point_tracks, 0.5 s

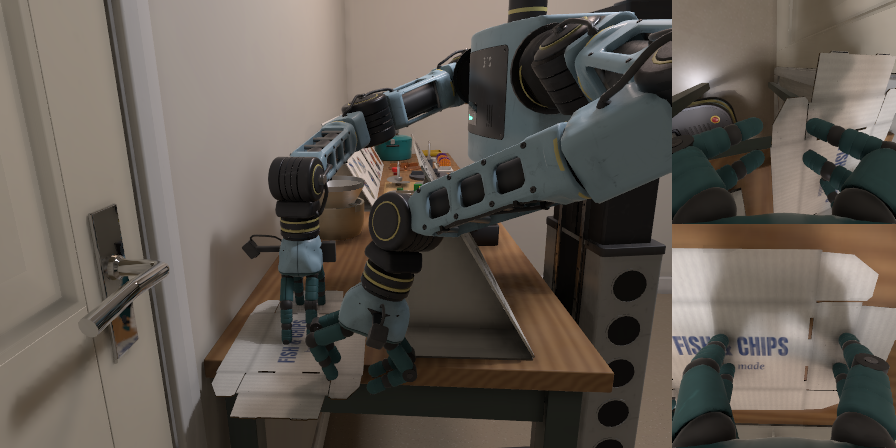R -49 146 775, 4 96 27, 8 -27 96, 112, tips 18 -66 131, 19 65 131, -19 65 131, -19 -66 131. L 18 200 619, -29 91 28, -95 -30 1, 37, tips 19 27 111, 19 -26 112, -19 -27 112, -19 27 111. Base. Camera 359, -4 -96 -27
0: (300.0, 242.7, 0.744)
1: (298.0, 334.2, 0.712)
2: (309.6, 297.1, 0.839)
3: (0.018, -0.066, 0.131)
4: (0.019, 0.065, 0.131)
5: (-0.019, 0.065, 0.131)
6: (-0.019, -0.066, 0.131)
10: (378.8, 298.1, 0.585)
11: (328.1, 373.0, 0.619)
12: (370.7, 386.8, 0.618)
13: (0.019, 0.027, 0.111)
14: (0.019, -0.026, 0.112)
15: (-0.019, -0.027, 0.112)
16: (-0.019, 0.027, 0.111)
base: (0.000, 0.000, 0.000)

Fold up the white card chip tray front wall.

0: (300.8, 249.9, 0.745)
1: (299.9, 339.6, 0.719)
2: (310.5, 304.8, 0.834)
3: (0.019, -0.067, 0.130)
4: (0.019, 0.058, 0.134)
5: (-0.019, 0.054, 0.135)
6: (-0.019, -0.062, 0.132)
10: (365.4, 308.5, 0.589)
11: (316.0, 382.6, 0.623)
12: (358.7, 395.9, 0.623)
13: (0.019, 0.026, 0.111)
14: (0.019, -0.027, 0.111)
